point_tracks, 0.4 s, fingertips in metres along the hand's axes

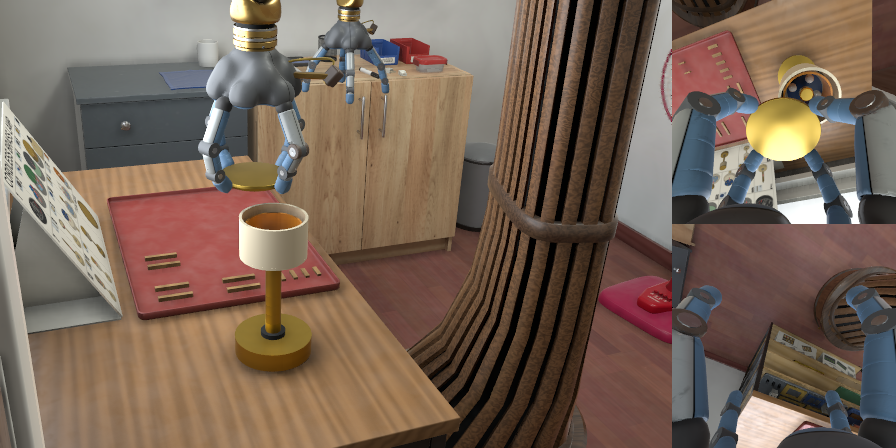R 27 -375 2049, -4 91 42, 9 42 -90, 195, tips 0 -110 179, 109 0 179, 0 109 179, -109 0 179. L -119 -77 1093, -5 91 42, 76 31 -57, 94, tips 0 56 179, 57 0 178, 0 -57 179, -56 0 179. Base. Camera 681, 4 -91 -42
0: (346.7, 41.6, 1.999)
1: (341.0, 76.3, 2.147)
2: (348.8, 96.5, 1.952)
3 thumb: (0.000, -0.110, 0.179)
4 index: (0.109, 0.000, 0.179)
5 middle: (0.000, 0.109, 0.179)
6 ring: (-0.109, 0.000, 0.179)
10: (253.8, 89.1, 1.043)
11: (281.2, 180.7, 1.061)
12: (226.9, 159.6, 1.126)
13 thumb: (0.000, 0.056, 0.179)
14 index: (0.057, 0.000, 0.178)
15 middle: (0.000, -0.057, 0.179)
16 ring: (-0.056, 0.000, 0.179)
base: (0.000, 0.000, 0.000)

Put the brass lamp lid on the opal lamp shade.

0: (346.7, 41.6, 1.999)
1: (341.0, 76.2, 2.146)
2: (348.8, 96.5, 1.952)
10: (273.6, 118.2, 1.020)
11: (298.2, 209.4, 1.043)
12: (248.7, 189.7, 1.099)
13 thumb: (0.000, 0.048, 0.177)
14 index: (0.045, 0.000, 0.175)
15 middle: (0.000, -0.044, 0.176)
16 ring: (-0.044, 0.000, 0.176)
